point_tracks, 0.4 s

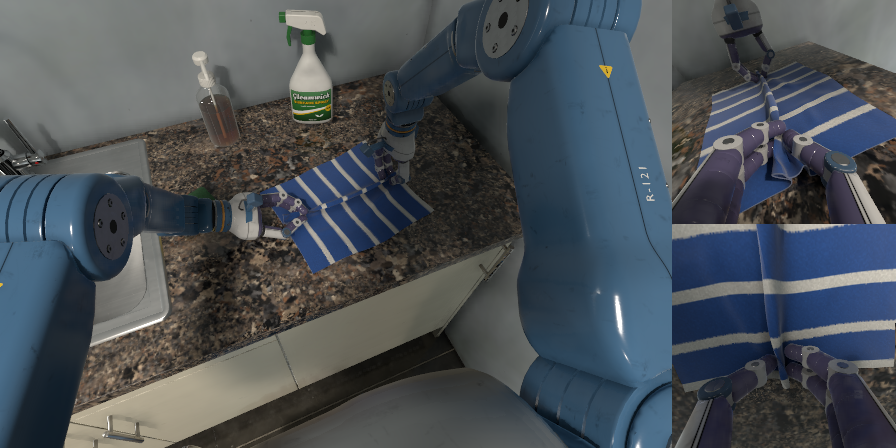R 122 -112 824, -1 52 85, -49 -75 45, 7, tips 0 -16 145, 12 9 147, -12 9 147. L -77 -17 752, 86 -1 51, 18 94 -29, 0, tips 0 6 146, 12 -6 146, -12 -8 147. Camera 631, 1 -57 -82
0: (396.7, 136.2, 0.721)
1: (391.8, 178.4, 0.818)
2: (385.1, 170.2, 0.830)
3: (0.000, -0.016, 0.145)
4: (0.012, 0.009, 0.147)
5: (-0.012, 0.009, 0.147)
10: (241.2, 215.1, 0.691)
11: (299.0, 219.5, 0.749)
12: (297.6, 210.6, 0.755)
13: (0.000, 0.006, 0.146)
14: (0.012, -0.006, 0.146)
15: (-0.012, -0.008, 0.147)

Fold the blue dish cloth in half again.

0: (396.7, 137.5, 0.724)
1: (390.8, 178.1, 0.823)
2: (385.9, 172.2, 0.831)
3: (0.000, -0.008, 0.145)
4: (0.012, 0.001, 0.147)
5: (-0.012, 0.000, 0.146)
10: (241.5, 214.5, 0.693)
11: (299.2, 219.0, 0.751)
12: (297.7, 210.1, 0.756)
13: (0.000, -0.009, 0.139)
14: (0.012, 0.006, 0.142)
15: (-0.012, 0.007, 0.142)
